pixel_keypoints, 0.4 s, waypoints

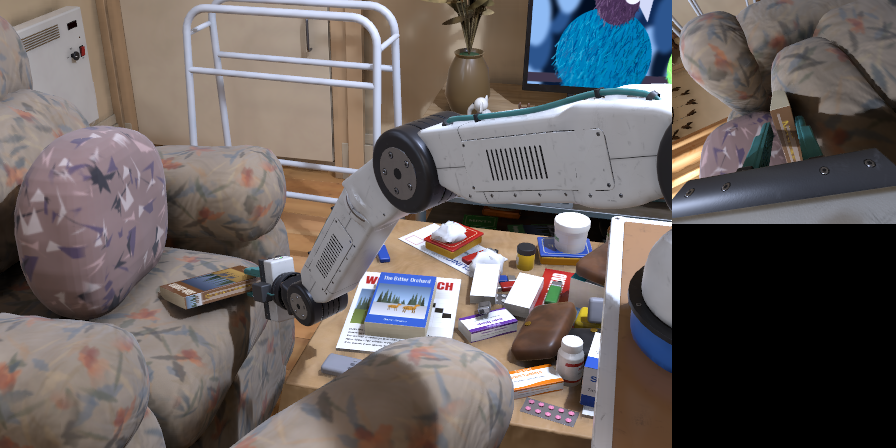R -159 111 1602, -57 -6 82, 11 98 15, 32. Camera 883, -3 -89 -46

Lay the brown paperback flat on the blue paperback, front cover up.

R450600497417577498417593496
